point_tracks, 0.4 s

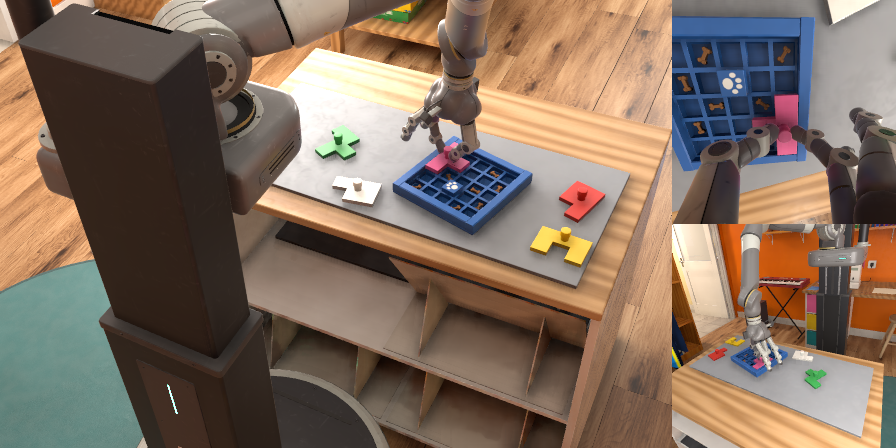R 238 -160 1755, 0 68 73, -68 -54 50, 13, tips 0 -18 175, 30 94 177, 0 18 178, -30 94 177. Camera 1170, -6 -72 -69
0: (453.2, 102.9, 1.667)
1: (453.1, 151.3, 1.747)
2: (441.6, 143.6, 1.763)
3: (0.000, -0.018, 0.175)
4: (0.030, 0.094, 0.177)
5: (0.000, 0.018, 0.178)
6: (-0.030, 0.094, 0.177)

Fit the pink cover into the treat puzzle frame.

0: (453.1, 103.9, 1.670)
1: (453.1, 152.2, 1.750)
2: (441.4, 144.4, 1.766)
3: (0.000, -0.020, 0.176)
5: (0.000, 0.019, 0.178)
